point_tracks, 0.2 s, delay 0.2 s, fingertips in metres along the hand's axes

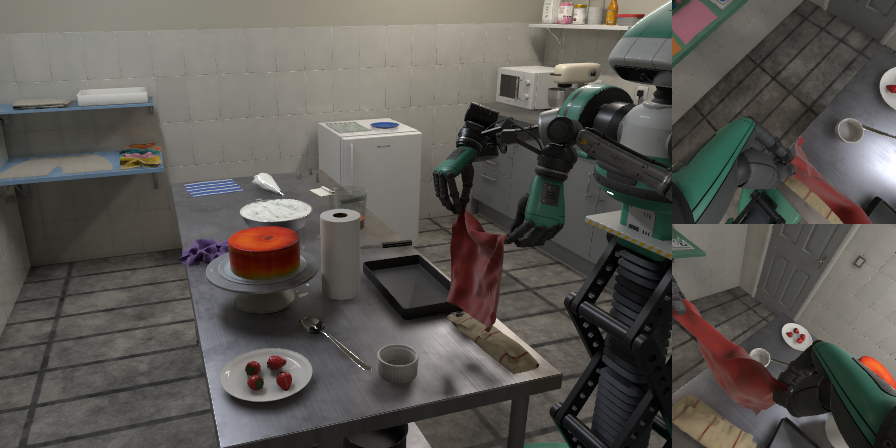R 280 -38 1334, 12 98 16, -86 19 -48, 0, tips 15 39 125, 20 52 126, 4 50 127, -13 47 122, -28 49 109. L 348 26 1151, -25 60 76, 7 -77 63, 0, tips 16 -42 125, 22 -51 126, 3 -49 126, -13 -47 121, -27 -49 109. Base. Camera 1594, -1 -94 -34
0: (453.7, 153.4, 1.314)
1: (461.8, 205.4, 1.338)
2: (455.2, 207.0, 1.329)
3 thumb: (0.015, 0.039, 0.125)
4 index: (0.020, 0.052, 0.126)
5 middle: (0.004, 0.050, 0.127)
6 ring: (-0.013, 0.047, 0.122)
7 little: (-0.028, 0.049, 0.109)
10: (544.5, 197.4, 1.060)
11: (512.0, 232.1, 1.158)
12: (513.3, 240.2, 1.145)
13 thumb: (0.016, -0.042, 0.125)
14 index: (0.022, -0.051, 0.126)
15 middle: (0.003, -0.049, 0.126)
16 ring: (-0.013, -0.047, 0.121)
17 little: (-0.027, -0.049, 0.109)
base: (0.000, 0.000, 0.000)

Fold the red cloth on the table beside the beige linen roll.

0: (452.2, 172.4, 1.328)
1: (460.2, 223.5, 1.353)
2: (453.7, 225.2, 1.343)
3 thumb: (0.017, 0.058, 0.117)
4 index: (0.019, 0.039, 0.121)
5 middle: (0.005, 0.042, 0.122)
10: (541.6, 220.4, 1.074)
11: (509.7, 252.8, 1.172)
12: (511.0, 261.0, 1.159)
13 thumb: (0.017, -0.060, 0.118)
14 index: (0.020, -0.038, 0.120)
15 middle: (0.004, -0.043, 0.123)
16 ring: (-0.013, -0.048, 0.121)
